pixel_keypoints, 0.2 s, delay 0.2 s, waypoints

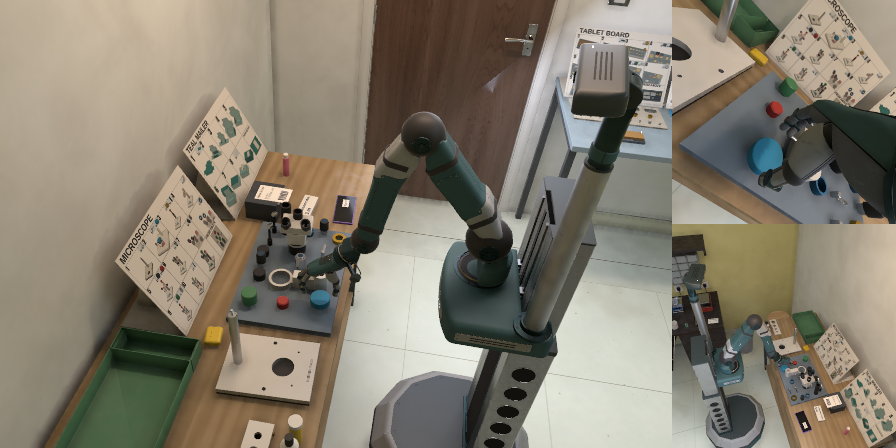R -46 189 1675, -4 75 66, -98 -15 11, 73, tips 15 3 124, 24 91 126, 6 91 125. Base. Camera 1321, 4 -75 -66

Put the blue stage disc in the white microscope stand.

R484553500501602500466593501t500500501i500500500m500500500
